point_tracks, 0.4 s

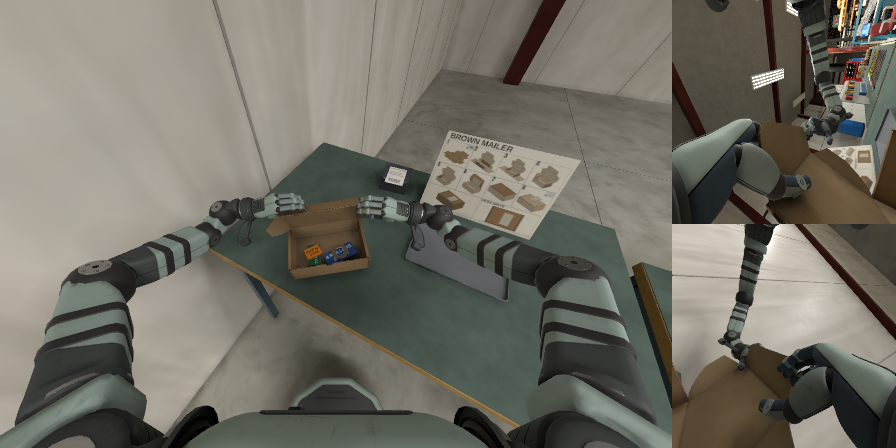R 78 -30 618, -84 -1 54, -52 -25 -82, 41, tips 12 13 104, 18 65 105, 4 67 106, -11 64 102. L -105 -38 618, 85 1 52, -51 24 83, 41, tips 14 -11 104, 14 -66 105, 3 -63 105, -10 -58 102. Base. Head 0 50. Camera 1557, 0 -64 -77
0: (407.4, 211.0, 0.553)
1: (367.5, 215.1, 0.642)
2: (358.4, 208.7, 0.593)
3: (0.012, 0.013, 0.104)
4: (0.018, 0.065, 0.105)
5: (0.004, 0.067, 0.106)
6: (-0.011, 0.064, 0.102)
10: (251.6, 207.1, 0.556)
11: (293.2, 212.3, 0.644)
12: (301.3, 205.9, 0.593)
13: (0.014, -0.011, 0.104)
14: (0.014, -0.066, 0.105)
15: (0.003, -0.063, 0.105)
16: (-0.010, -0.058, 0.102)
base: (0.000, 0.000, 0.000)
head: (0.002, 0.873)

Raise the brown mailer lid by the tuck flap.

0: (418.1, 202.5, 0.549)
1: (376.1, 213.9, 0.634)
2: (367.5, 202.6, 0.585)
3: (0.012, 0.013, 0.105)
4: (0.018, 0.066, 0.105)
5: (0.001, 0.074, 0.105)
6: (-0.011, 0.080, 0.103)
10: (242.7, 200.1, 0.556)
11: (286.1, 212.0, 0.635)
12: (292.8, 202.8, 0.593)
13: (0.013, -0.015, 0.105)
14: (0.017, -0.064, 0.106)
15: (0.003, -0.061, 0.105)
head: (0.000, 0.872)
